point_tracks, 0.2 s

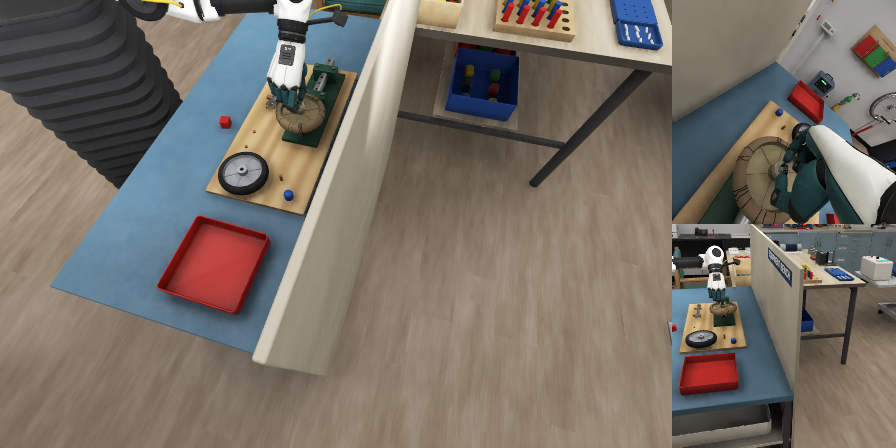R -93 -292 754, 3 45 89, -27 86 -43, 8, tips 18 31 106, 18 63 108, 7 43 74, -10 40 66, -21 39 59. Base. Camera 647, -2 -45 -89
0: (289.8, 59.3, 0.647)
1: (299.2, 100.7, 0.760)
2: (295.6, 108.5, 0.748)
3: (0.018, 0.031, 0.106)
4: (0.018, 0.063, 0.108)
5: (0.007, 0.043, 0.074)
6: (-0.010, 0.040, 0.066)
7: (-0.021, 0.039, 0.059)
base: (0.000, 0.000, 0.000)

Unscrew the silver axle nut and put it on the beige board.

0: (289.9, 59.2, 0.647)
1: (299.2, 100.6, 0.760)
2: (295.6, 108.4, 0.748)
5: (0.006, 0.043, 0.075)
7: (-0.021, 0.039, 0.060)
